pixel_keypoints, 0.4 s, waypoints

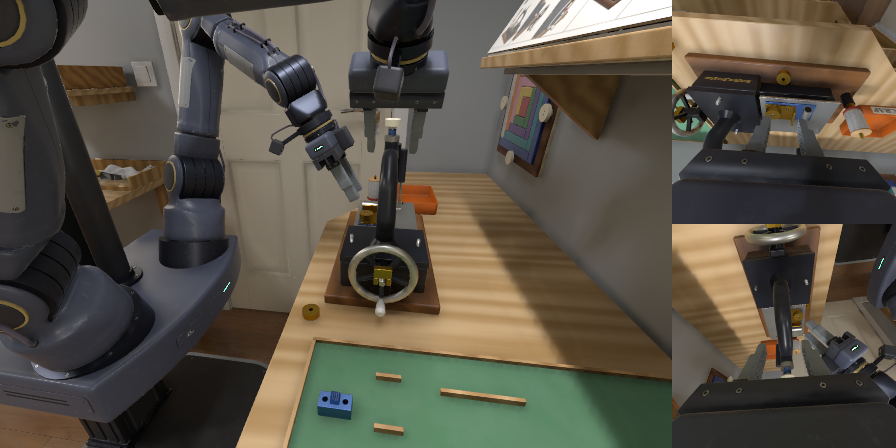R 83 -119 447, 9 56 82, -98 -7 16, 50. L 35 -66 596, 51 81 30, 17 -44 88, 38. Base. Camera 335, -1 -90 -44

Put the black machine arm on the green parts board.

R559318619575417596531415592 L485366500 B500500500
